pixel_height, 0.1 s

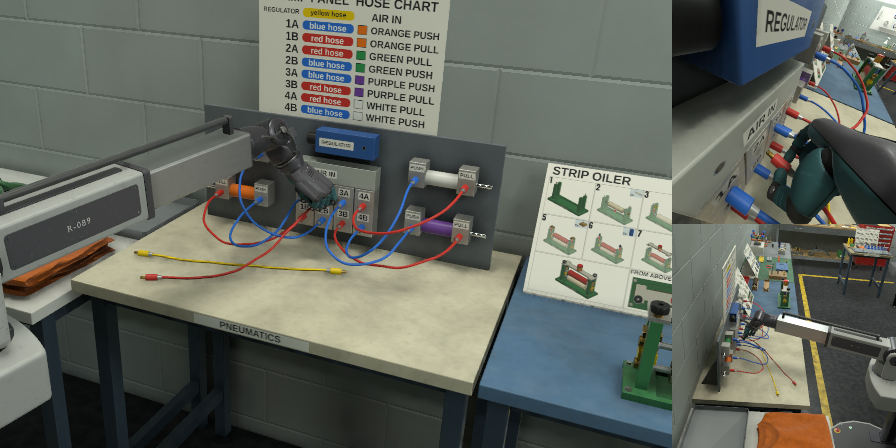R -22 605 1577, 1 92 38, 94 12 -31, 0, tips 20 35 105, 19 59 103, 7 32 70, -8 29 63, -17 31 56. Base. Camera 719, 2 38 93, 100 -4 0

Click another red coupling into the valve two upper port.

R316207114500500500501t501513492i503488493m500500500r500500499l501500501 B500500500
